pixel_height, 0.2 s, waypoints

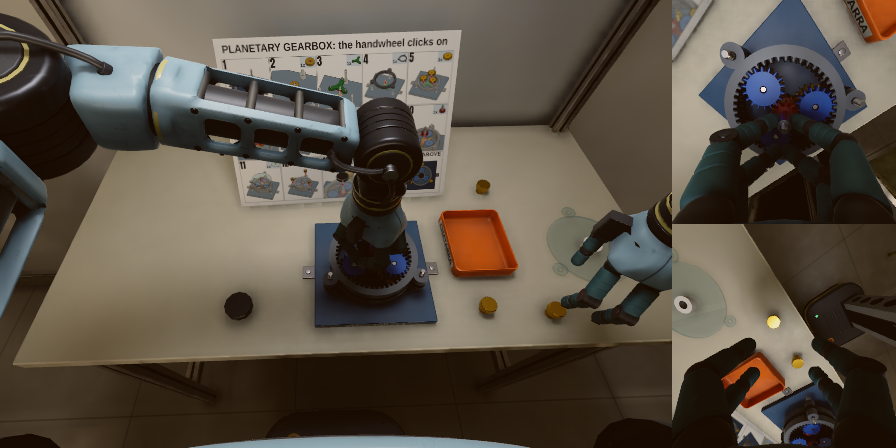R 336 403 177, -1 100 0, -53 -1 -85, 57, tips 18 -37 131, 19 37 131, -19 36 131, -19 -36 131. L 49 446 251, 0 100 0, 77 0 -64, 9, tips 19 13 130, 19 -12 131, -19 -8 129, -19 4 129. Base. Head -1 56. Camera 539, 0 83 56, 100 0 0

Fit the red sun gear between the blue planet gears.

R590285136500500500499t500500500i500500500m500499500r500500500 L366254086500500500491t500492497i500513494m500506497r500493496 B499501499
